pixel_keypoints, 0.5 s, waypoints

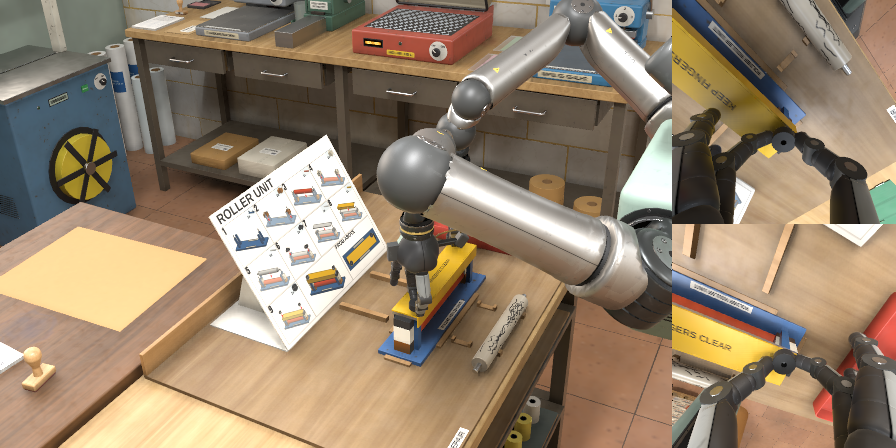R 245 21 1649, 5 87 49, 4 -50 87, 21, tips 0 -20 144, 23 79 145, 0 18 146, -23 79 145. L 149 143 1445, 5 87 49, 19 48 -86, 21, tips 0 20 144, 23 -78 145, 0 -19 146, -23 -82 144. Base. Camera 1825, -5 -87 -49

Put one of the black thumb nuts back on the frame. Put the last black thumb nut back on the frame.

R617438501610517508620512493t500519492i500500500m500471486r500500500 L579532500574619507584611492t500480492i500500500m500530485r500500500 B500500500
